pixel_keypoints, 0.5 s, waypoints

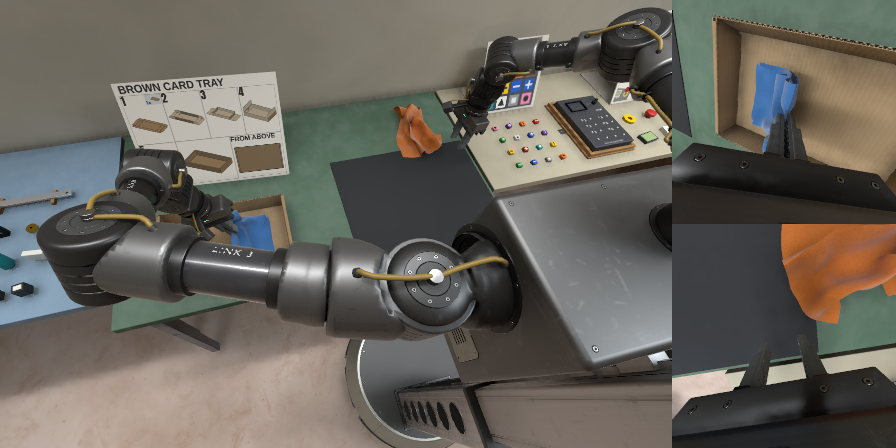R 395 -271 1020, -4 48 87, -29 -84 45, 38. L -273 14 825, 29 38 88, -93 34 16, 3. Base. Camera 1606, 4 -48 -88

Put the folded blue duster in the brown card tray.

R636329500 L328498514356529513361526516 B500500500
